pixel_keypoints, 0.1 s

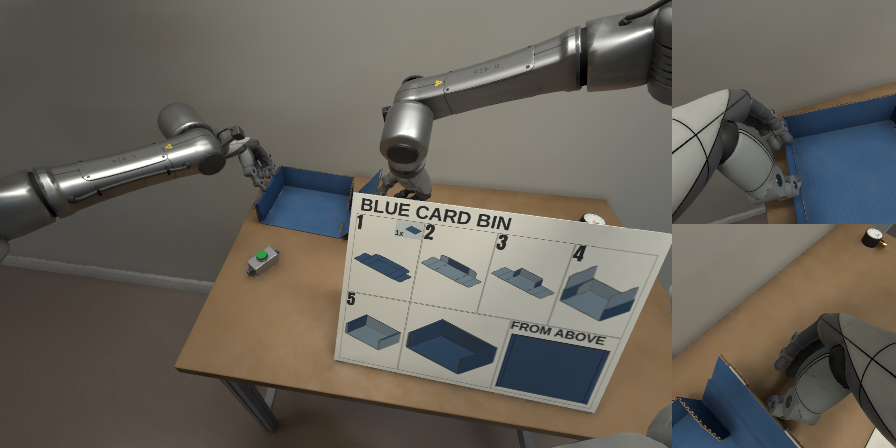R 125 -63 713, -41 39 82, 91 14 39, 32, tips 15 27 134, 25 76 135, 6 76 135, -11 76 131. L -172 -111 767, 40 69 60, -9 68 -73, 41, tips 14 -24 134, 25 -81 135, 7 -81 135, -11 -81 131. Base. Head -9 47. Camera 1407, 0 -68 -73

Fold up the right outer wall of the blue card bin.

R572408504528446498550453504t499494500i500500500m500500500r500500500 L404378513428451508435427514t499502501i500501500m500500500r500501500 B500500500
